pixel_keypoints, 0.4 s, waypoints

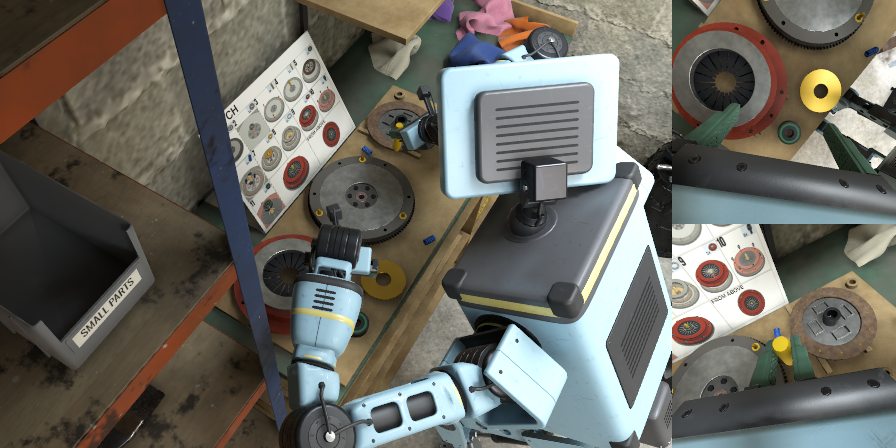R 153 -227 1492, -48 -10 87, 77 -53 36, 19. L 13 92 1234, 4 26 96, 99 9 -6, 110. Base. Camera 1237, 0 -57 -82

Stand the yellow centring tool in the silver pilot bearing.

R565404465532406469539400465 L503548499537571500474562499 B500500500
